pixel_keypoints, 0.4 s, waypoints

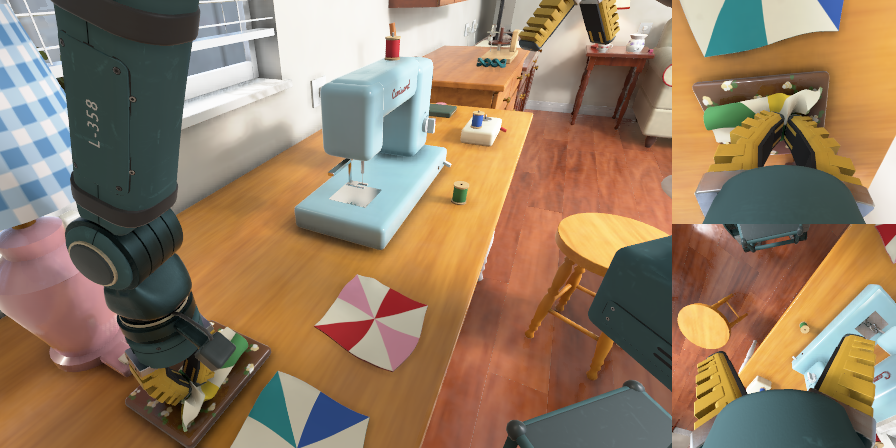R 341 -264 547, 4 84 54, -96 18 -21, 87. L -172 177 424, 4 84 54, -68 42 -60, 2. Camera 402, -4 -84 -54

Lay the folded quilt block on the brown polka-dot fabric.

R754111500 L316619494328757468367707520
